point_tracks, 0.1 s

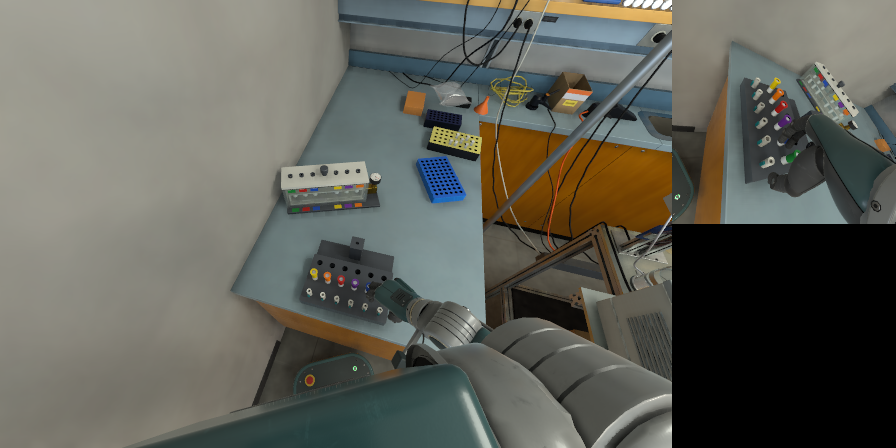R 119 213 625, -2 47 88, -64 -68 35, 46, tips 15 16 125, 24 78 125, 6 77 126, -10 40 66, -21 39 59. Base. Head -13 58. Camera 737, 0 -53 -85
0: (391.8, 295.7, 0.519)
1: (390.7, 316.0, 0.613)
2: (372.3, 295.4, 0.636)
3: (0.015, 0.016, 0.125)
4: (0.024, 0.078, 0.125)
5: (0.006, 0.077, 0.126)
6: (-0.010, 0.040, 0.066)
7: (-0.021, 0.039, 0.059)
base: (0.000, 0.000, 0.000)
head: (-0.221, 1.012)

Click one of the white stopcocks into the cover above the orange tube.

0: (389.4, 297.2, 0.531)
1: (385.8, 313.6, 0.629)
2: (373.5, 299.7, 0.645)
3: (0.015, 0.027, 0.125)
4: (0.024, 0.066, 0.125)
5: (0.006, 0.067, 0.126)
6: (-0.010, 0.041, 0.066)
head: (-0.222, 1.012)
